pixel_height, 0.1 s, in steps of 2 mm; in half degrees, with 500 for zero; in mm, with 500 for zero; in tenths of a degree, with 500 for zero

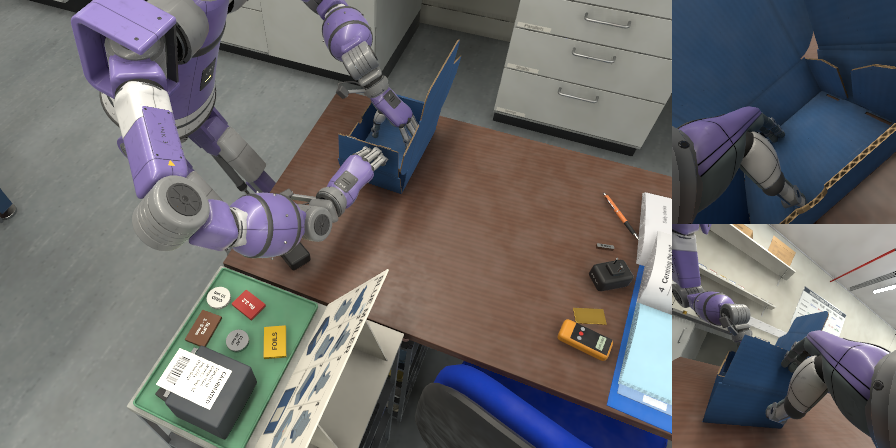R 19 913 824, 32 69 65, 56 -69 45, 62, tips 15 8 125, 21 85 125, 4 85 126, -13 86 121. L 101 1015 1013, 2 100 -2, -81 3 58, 89, tips 15 6 124, 21 -98 126, 4 -99 126, -13 -99 122. Base. Camera 1771, -3 80 60, 100 4 0

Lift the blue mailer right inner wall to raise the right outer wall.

R365167430495490491500t500500500i500501500m500500500r500500500 L392142374500500500485t501492501i500501500m499501501r500500500 B500500500
